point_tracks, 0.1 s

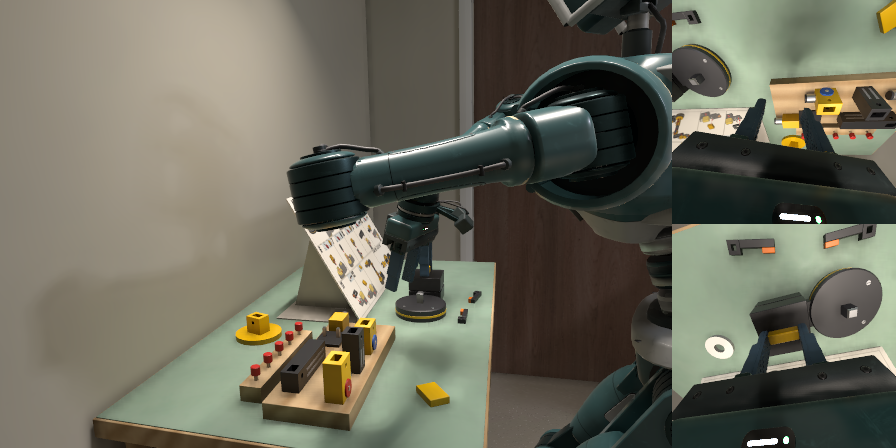R 208 102 1188, 5 98 18, -31 19 -93, 39. L 116 99 921, -16 93 33, -59 18 -79, 50. Base. Camera 1164, -5 -98 -18
0: (423.9, 216.1, 1.167)
1: (426.9, 263.8, 1.216)
2: (423.2, 270.7, 1.161)
10: (413.8, 215.7, 0.881)
11: (389.7, 283.5, 0.894)
12: (408.6, 273.2, 0.949)
base: (0.000, 0.000, 0.000)

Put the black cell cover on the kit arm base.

0: (423.4, 217.4, 1.169)
1: (426.3, 265.6, 1.213)
2: (423.2, 271.3, 1.167)
10: (413.7, 215.7, 0.882)
11: (389.6, 283.4, 0.894)
12: (408.5, 273.1, 0.949)
